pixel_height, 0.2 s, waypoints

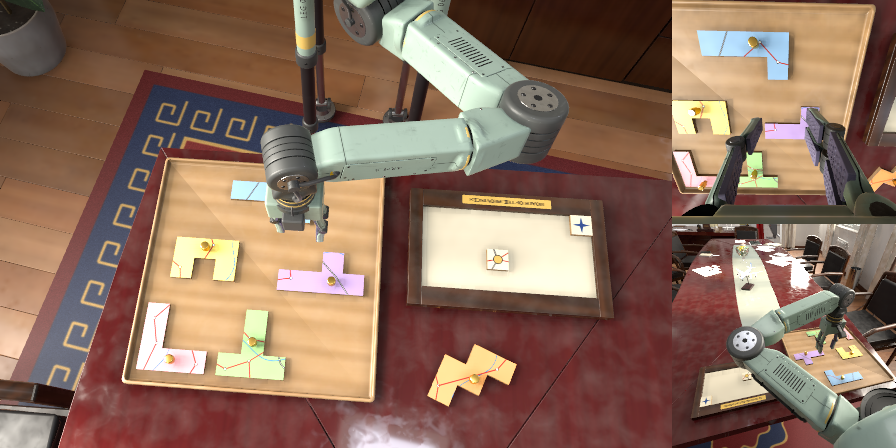R -60 921 352, 0 100 0, 100 0 -6, 55. Base. Camera 1050, 0 93 36, 100 0 0

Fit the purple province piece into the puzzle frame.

R326263095500497500475 B500500500
